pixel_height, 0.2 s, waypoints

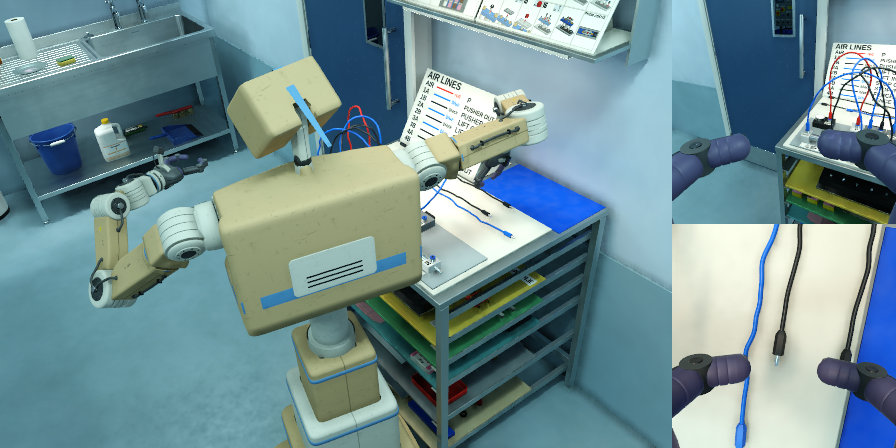R 365 1027 1590, -19 95 23, 77 0 64, 40, tips 0 -28 130, 0 28 131. L -481 783 1474, 49 9 87, 87 0 -49, 40, tips 0 29 131, 0 -28 131. Base. Camera 1157, -6 58 81, 99 10 0

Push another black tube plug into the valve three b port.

R487188109489504491499t500501500i500500500 L194157375500500500500t500500500i500500500 B500500501
